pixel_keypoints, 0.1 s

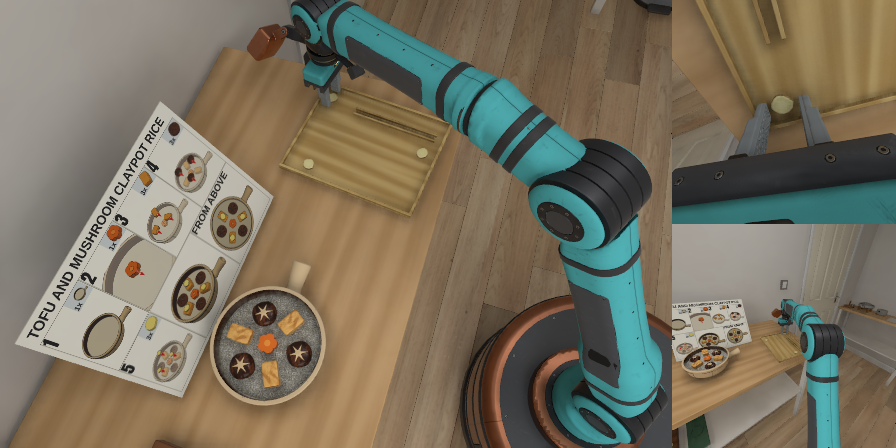R -12 -290 1084, 8 40 91, -49 81 -32, 34. Camera 898, -8 -40 -91

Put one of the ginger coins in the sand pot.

R489248501
